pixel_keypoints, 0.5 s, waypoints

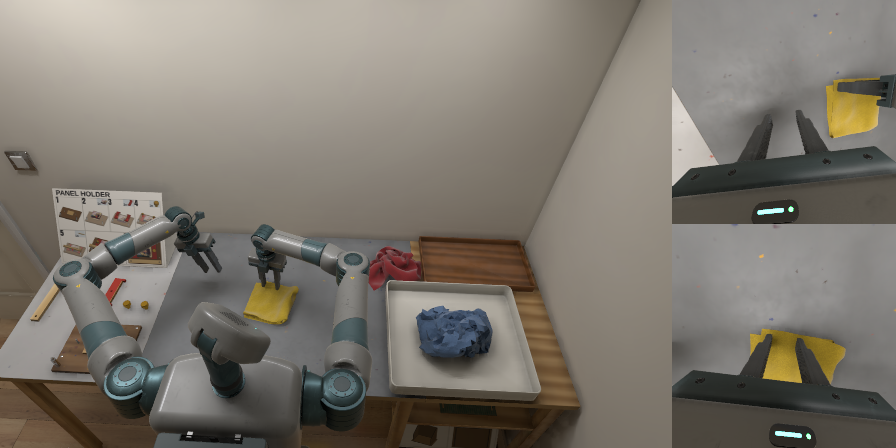R -247 230 1656, -2 71 70, 97 19 -17, 44. L -458 164 1613, 24 70 67, 95 -4 -30, 44. Base. Camera 1349, 2 -71 -70

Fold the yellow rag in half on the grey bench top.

R431560503427587503442592503 L361533500384564500369565500 B500500500
